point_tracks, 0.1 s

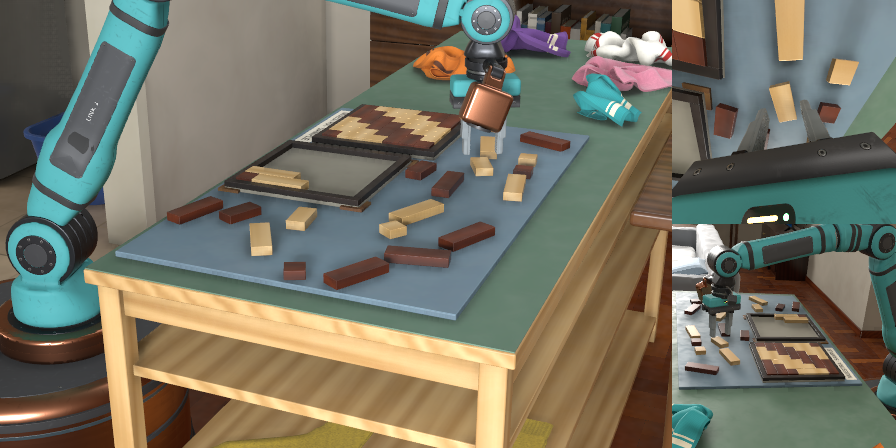R 249 -132 1796, 1 93 38, 100 -3 4, 45. Camera 612, -1 -93 -38
0: (484.5, 76.1, 1.751)
1: (462.5, 145.7, 1.795)
2: (500.4, 144.8, 1.797)

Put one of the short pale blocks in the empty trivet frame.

0: (484.0, 84.8, 1.756)
1: (462.2, 153.9, 1.800)
2: (499.9, 153.0, 1.803)
